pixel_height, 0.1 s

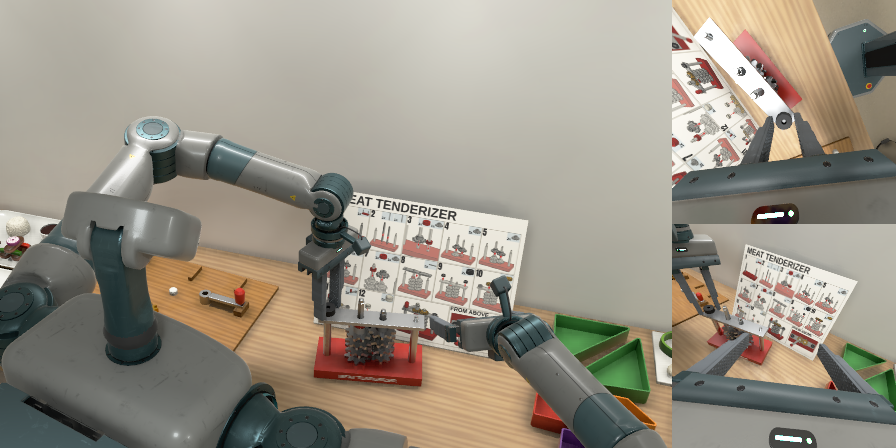R 270 941 1074, -14 54 83, 99 0 17, 128. L 8 1016 1190, 0 100 0, -61 0 -79, 38. Base. Camera 1169, 1 57 82, 100 -2 0

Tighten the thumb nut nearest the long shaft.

R470319228 L326306153500500500500 B500500500
